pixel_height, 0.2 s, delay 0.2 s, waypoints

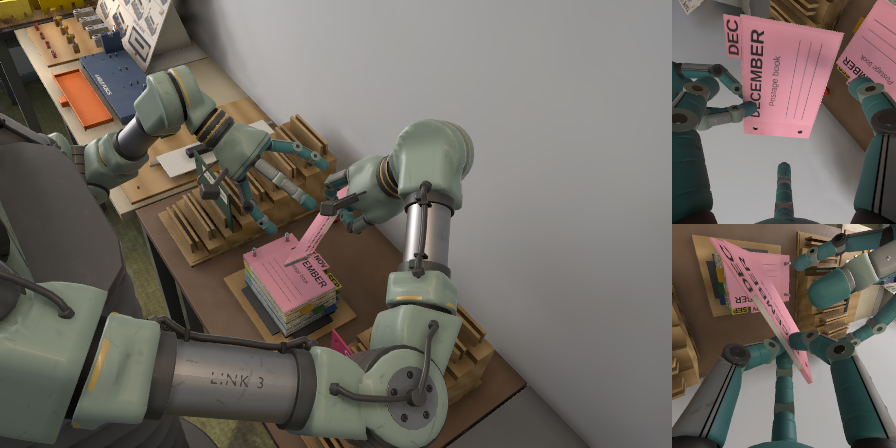R 44 599 594, -39 82 42, 0 -45 89, 0, tips 0 -5 146, 11 7 146, -5 4 145. L -25 609 625, 78 56 -27, -61 78 -14, 138, tips 0 77 147, 67 -38 147, -67 -38 147. Base. Camera 870, 4 73 68, 100 -5 0

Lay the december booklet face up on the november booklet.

R342208271500500500530t500525482i470482475m528483473 L306202253501504495499t500500500i500500500m500500500 B500500500
